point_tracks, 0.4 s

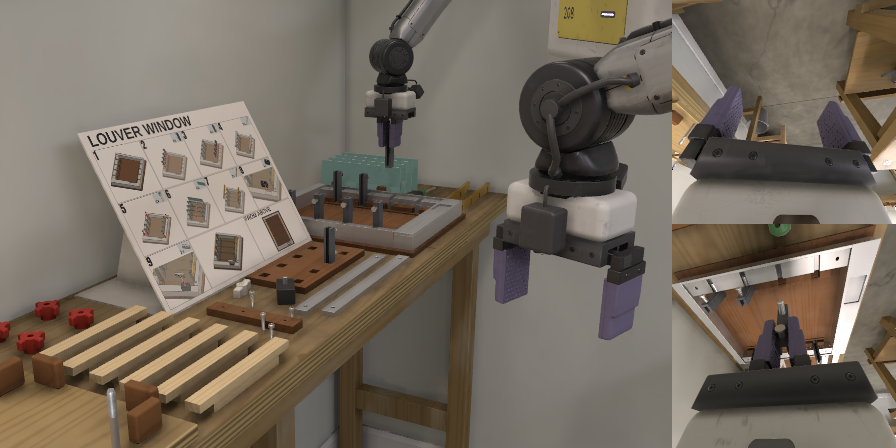R 113 -176 1620, 0 96 28, 89 13 -45, 14. L 197 68 671, 0 96 28, 66 21 -72, 94. Base. Camera 453, 0 -96 -28
0: (389.7, 82.2, 1.586)
1: (381.4, 139.0, 1.627)
2: (396.0, 140.2, 1.612)
10: (572.0, 166.8, 0.637)
11: (620.7, 320.8, 0.630)
12: (507.0, 283.5, 0.712)
base: (0.000, 0.000, 0.000)

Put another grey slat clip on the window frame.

0: (390.3, 105.1, 1.608)
1: (383.0, 160.6, 1.648)
2: (395.4, 161.9, 1.635)
10: (572.1, 166.6, 0.636)
11: (621.0, 320.8, 0.629)
12: (507.1, 283.6, 0.711)
